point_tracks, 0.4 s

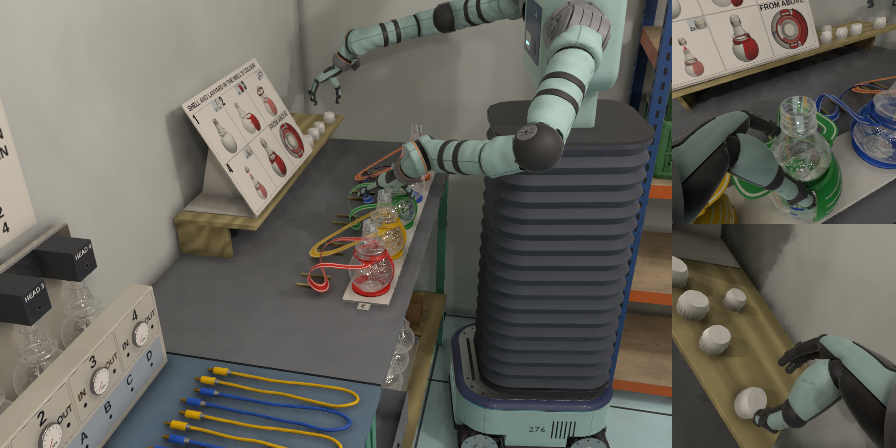R -31 -387 2078, 4 88 47, -100 3 4, 56, tips 13 5 104, 20 74 105, 5 74 105. L 147 -72 1623, 28 50 82, 95 -1 -32, 81, tips 10 -1 106, 23 -80 107, 4 -129 85. Base. Camera 1596, -5 -88 -47
0: (323.2, 61.9, 2.022)
1: (337.4, 99.4, 2.077)
2: (313.1, 100.3, 2.080)
3: (0.013, 0.005, 0.104)
4: (0.020, 0.074, 0.105)
5: (0.005, 0.074, 0.105)
10: (384.4, 165.8, 1.524)
11: (415.2, 193.1, 1.607)
12: (375.1, 193.9, 1.639)
13: (0.010, -0.001, 0.106)
14: (0.023, -0.080, 0.107)
15: (0.004, -0.129, 0.085)
base: (0.000, 0.000, 0.000)

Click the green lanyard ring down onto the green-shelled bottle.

0: (323.1, 62.0, 2.022)
1: (337.3, 99.5, 2.077)
2: (313.0, 100.4, 2.080)
3: (0.013, 0.005, 0.105)
10: (384.3, 167.2, 1.526)
11: (414.1, 194.3, 1.610)
12: (375.9, 195.1, 1.640)
13: (0.011, -0.008, 0.107)
14: (0.022, -0.074, 0.108)
